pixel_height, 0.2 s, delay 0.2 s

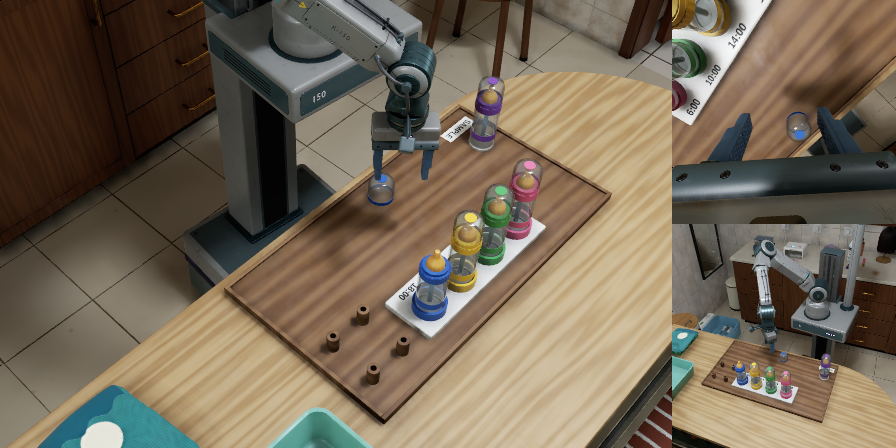R 127 1086 1063, 0 100 -1, -100 0 -2, 70. Base. Camera 1260, 1 76 65, 100 -1 0

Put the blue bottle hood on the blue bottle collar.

R386165117501448500500 B500500500
